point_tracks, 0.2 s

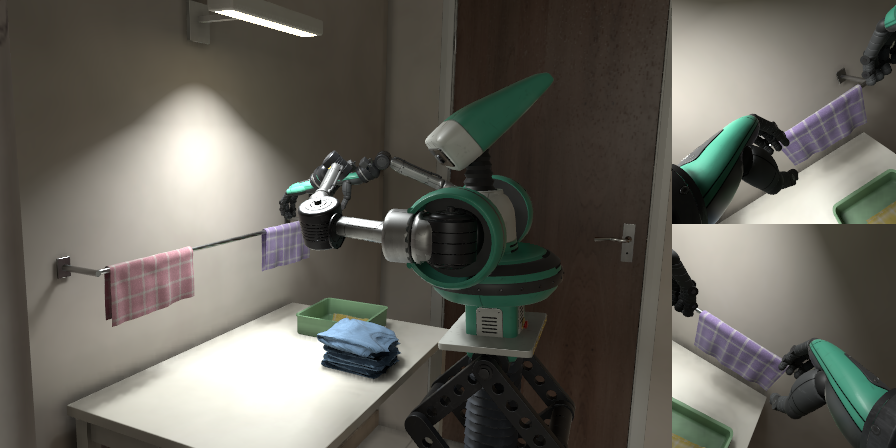R -15 -51 1896, -33 94 11, -87 -34 34, 37, tips 15 21 124, 21 73 125, 4 73 125, -13 73 122, -27 75 109. L -104 -21 1718, -17 90 41, 80 36 -47, 37, tips 15 -21 125, 21 -73 126, 4 -73 125, -13 -74 122, -28 -75 109. Base. Camera 1414, 1 -99 -15
0: (342.8, 170.9, 1.882)
1: (338.3, 209.8, 1.886)
2: (322.6, 203.8, 1.906)
3: (0.015, 0.021, 0.124)
4: (0.021, 0.073, 0.125)
5: (0.004, 0.073, 0.125)
6: (-0.013, 0.073, 0.122)
7: (-0.027, 0.075, 0.109)
10: (305.0, 176.9, 1.669)
11: (306.7, 219.3, 1.704)
12: (291.2, 212.2, 1.731)
13: (0.015, -0.021, 0.125)
14: (0.021, -0.073, 0.126)
15: (0.004, -0.073, 0.125)
16: (-0.013, -0.074, 0.122)
17: (-0.028, -0.075, 0.109)
base: (0.000, 0.000, 0.000)

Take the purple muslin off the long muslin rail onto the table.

0: (336.3, 168.9, 1.892)
1: (331.2, 207.6, 1.895)
2: (316.3, 201.5, 1.917)
4: (0.021, 0.072, 0.125)
10: (295.8, 173.9, 1.675)
11: (298.3, 216.0, 1.713)
12: (282.1, 209.2, 1.737)
14: (0.021, -0.073, 0.125)
